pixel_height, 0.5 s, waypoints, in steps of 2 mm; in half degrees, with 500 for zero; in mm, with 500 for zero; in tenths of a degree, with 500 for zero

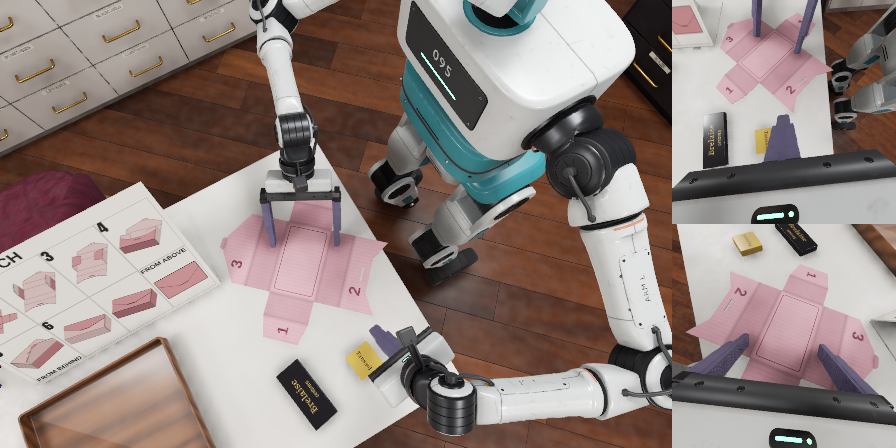R -99 934 254, 1 81 -58, -100 0 -1, 128. L 51 867 50, -32 85 41, 79 0 61, 0. Base. Camera 1793, -3 95 30, 100 3 0

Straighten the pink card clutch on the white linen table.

R305237427502464500501 L375323456479500482500
